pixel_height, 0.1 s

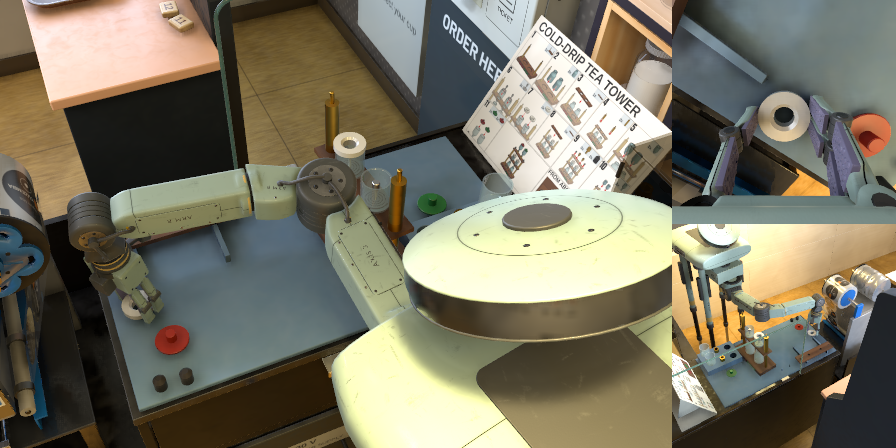R -356 1079 790, 7 99 12, 86 0 -51, 57. Base. Camera 1111, 0 74 67, 100 0 0

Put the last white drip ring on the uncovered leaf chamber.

R136298037500500500492 B500500500
